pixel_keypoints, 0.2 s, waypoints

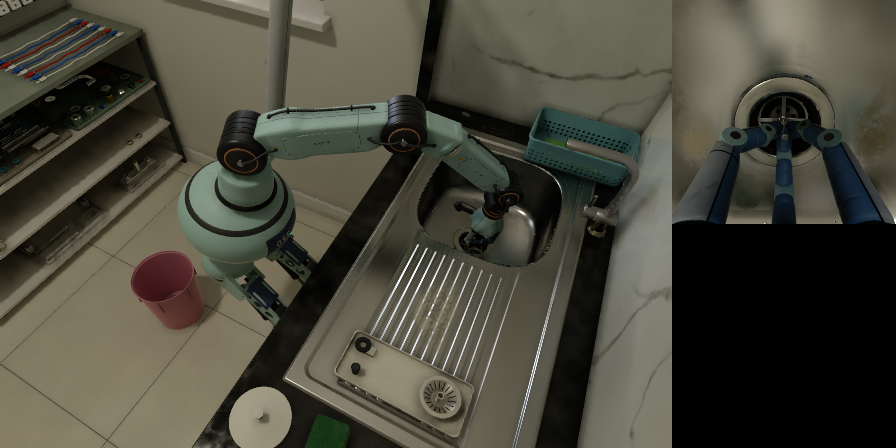R 421 53 1335, -7 58 81, 85 -40 35, 0, tips 0 -9 146, 8 5 146, -4 2 145. Base. Camera 1714, -1 -64 -77

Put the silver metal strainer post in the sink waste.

R650491501t502515492i482481484m505499497 B500500500
